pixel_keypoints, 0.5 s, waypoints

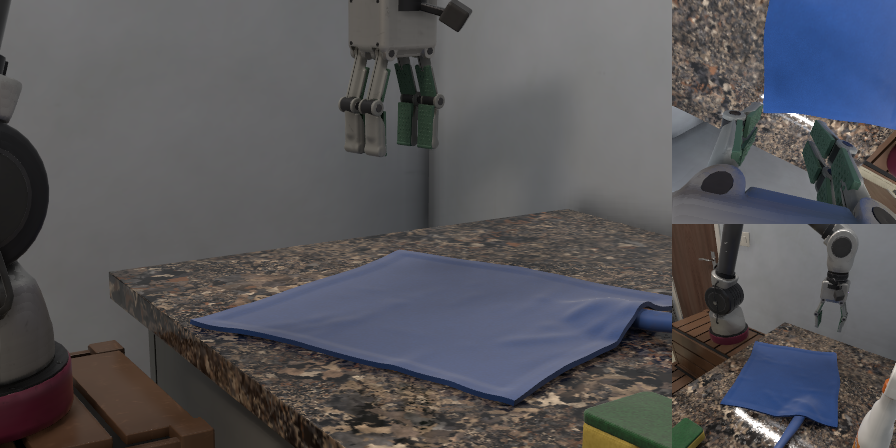R 58 -92 1168, 0 98 21, -74 15 -66, 64. Camera 308, -1 -98 -22

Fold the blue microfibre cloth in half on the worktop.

R578281541593439538564454544
